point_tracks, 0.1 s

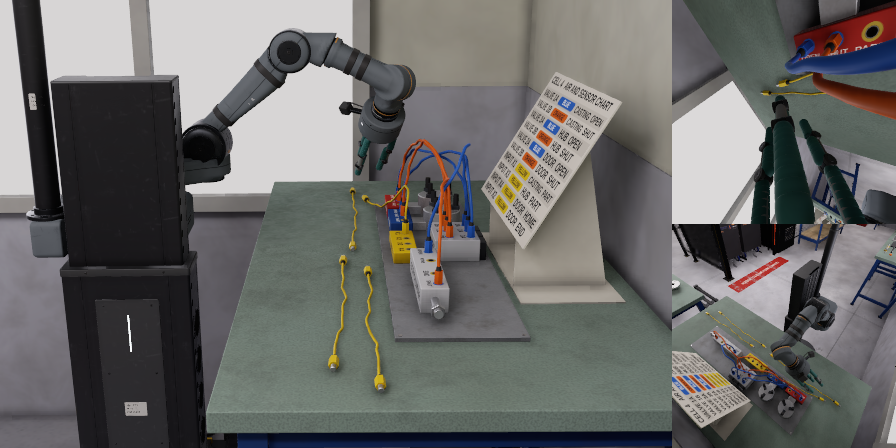R 76 -153 2080, -18 53 83, 38 82 -44, 51. Base. Camera 1444, -1 -96 -29
0: (376.2, 131.4, 1.980)
1: (360.1, 150.0, 2.096)
2: (371.4, 172.6, 2.064)
base: (0.000, 0.000, 0.000)

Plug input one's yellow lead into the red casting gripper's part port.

0: (376.8, 143.6, 2.002)
1: (362.4, 156.0, 2.122)
2: (369.9, 180.6, 2.094)
